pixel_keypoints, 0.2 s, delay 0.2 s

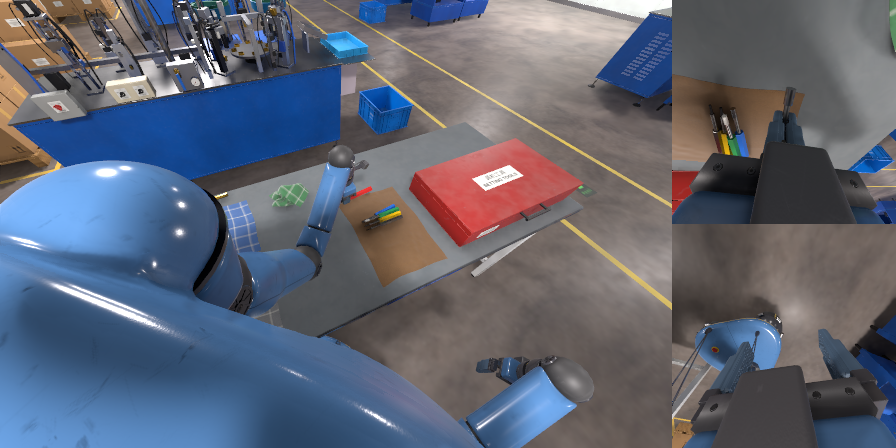R 464 439 636, 0 57 82, 85 43 -30, 94. L 36 -94 854, 9 43 90, -42 -80 43, 7. Base. Head 32 55. Camera 1520, 0 -57 -82

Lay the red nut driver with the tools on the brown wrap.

R691728500 L527445480527472478529477483 B500500500
